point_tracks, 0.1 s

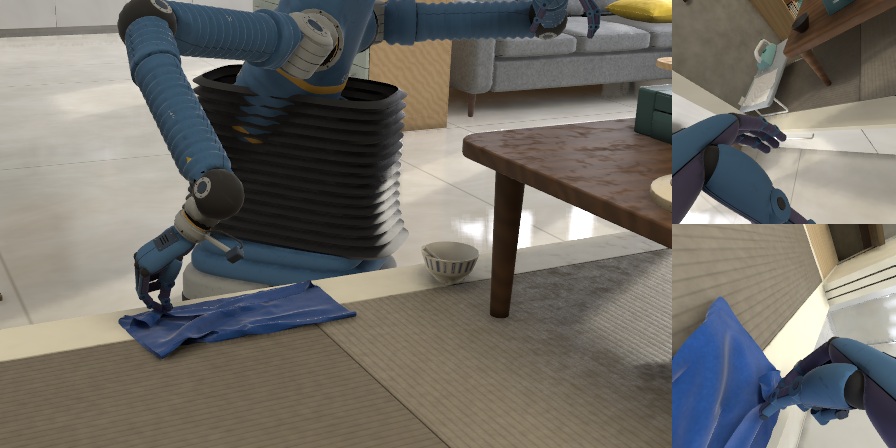R -307 142 1773, -13 78 61, -89 17 -42, 0, tips 17 30 145, 16 46 141, 7 35 74, -9 34 61. L 543 -466 2426, -2 95 32, -94 -13 31, 116, tips 15 27 139, 23 -111 142, 6 -111 142, -10 -112 137. Camera 749, 2 -95 -32
0: (162.9, 251.8, 1.700)
1: (166.3, 302.6, 1.777)
2: (155.4, 304.9, 1.768)
3: (0.017, 0.030, 0.145)
4: (0.016, 0.046, 0.141)
5: (0.007, 0.035, 0.074)
6: (-0.009, 0.034, 0.061)
10: (565.2, -21.3, 2.388)
11: (532.0, 27.7, 2.447)
12: (589.1, 31.6, 2.405)
13: (0.015, 0.027, 0.139)
14: (0.023, -0.111, 0.142)
15: (0.006, -0.111, 0.142)
16: (-0.010, -0.112, 0.137)

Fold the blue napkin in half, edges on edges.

0: (162.4, 251.0, 1.701)
1: (166.0, 302.4, 1.777)
2: (155.0, 304.8, 1.769)
3: (0.015, 0.034, 0.144)
4: (0.016, 0.043, 0.140)
5: (0.007, 0.035, 0.071)
10: (565.2, -21.3, 2.387)
11: (531.9, 27.7, 2.446)
12: (589.1, 31.7, 2.405)
